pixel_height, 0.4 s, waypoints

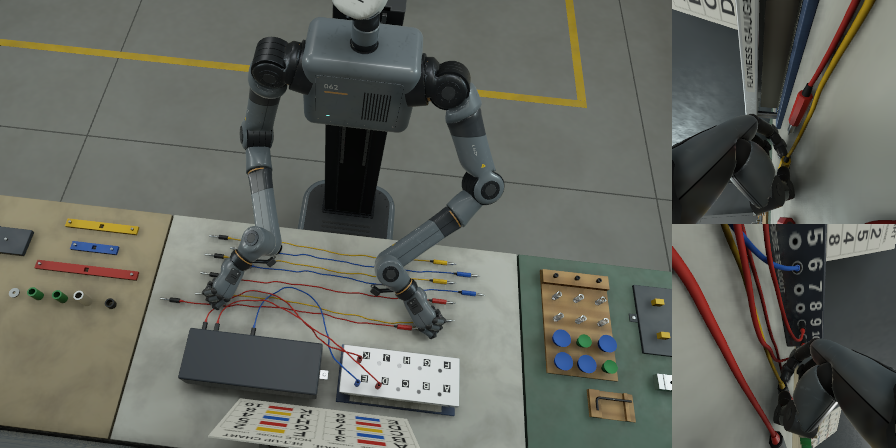R -321 1388 445, -72 69 -5, -13 -20 -97, 2, tips 17 32 107, 25 57 109, 6 44 68, -13 41 60. L 321 1388 371, 71 70 0, -19 20 96, 1, tips 17 -33 107, 25 -57 109, 6 -44 68, -13 -40 61. Base. Camera 1394, 2 90 44, 100 -3 0

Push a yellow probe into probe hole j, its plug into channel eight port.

R209294008501500500498t501509496i499491496m500501496r500501497 L436321008500500500499t501492497i499509496m500500496r500499497 B500500500
